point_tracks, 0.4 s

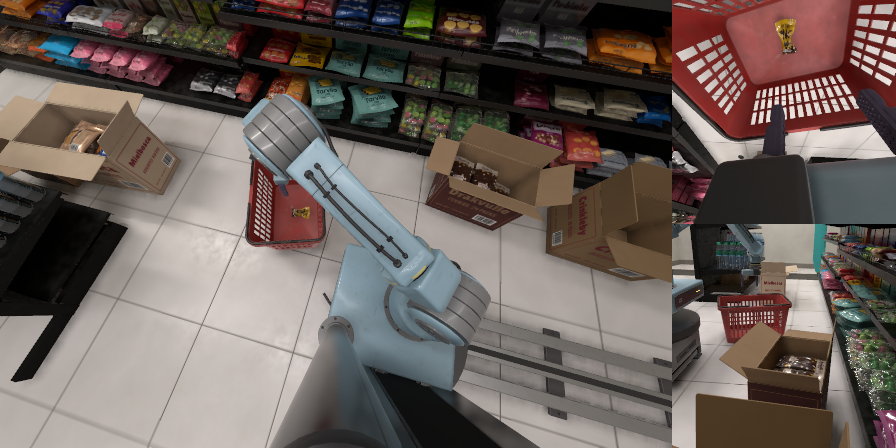R -180 -178 809, 0 36 93, 6 93 -36, 72. Base. Camera 1020, 0 -36 -93
0: (277.2, 151.9, 0.697)
1: (285.4, 163.1, 0.825)
2: (284.8, 184.7, 0.792)
base: (0.000, 0.000, 0.000)

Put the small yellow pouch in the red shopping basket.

0: (275.2, 145.9, 0.672)
1: (284.1, 158.5, 0.801)
2: (283.3, 180.6, 0.767)
